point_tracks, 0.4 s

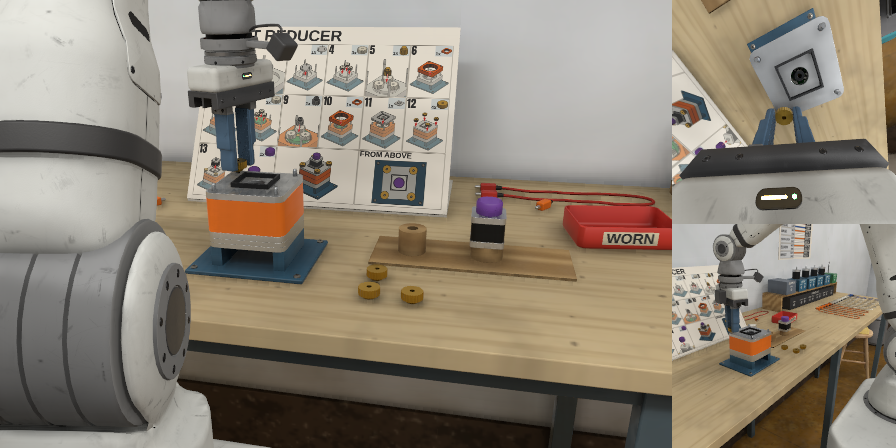R -127 -85 832, 2 94 35, -53 30 -79, 24. Base. Camera 334, -1 -94 -35
0: (230.0, 62.6, 0.791)
1: (247.5, 153.8, 0.849)
2: (225.6, 161.3, 0.815)
base: (0.000, 0.000, 0.000)

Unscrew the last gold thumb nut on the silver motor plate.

0: (229.7, 61.0, 0.790)
1: (233.6, 152.2, 0.850)
2: (239.0, 159.4, 0.816)
